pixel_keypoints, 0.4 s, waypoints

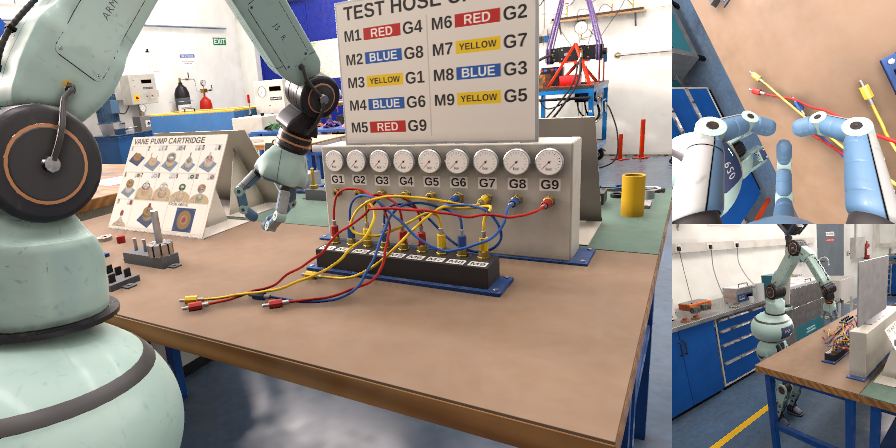R -134 1 982, -37 88 29, 92 38 3, 21, tips 0 -18 132, 16 10 132, -16 9 132. Base. Camera 1179, -9 -96 -25

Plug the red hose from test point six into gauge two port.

R398483520370573496389579506t500500500i500500500m500500500 B500500500
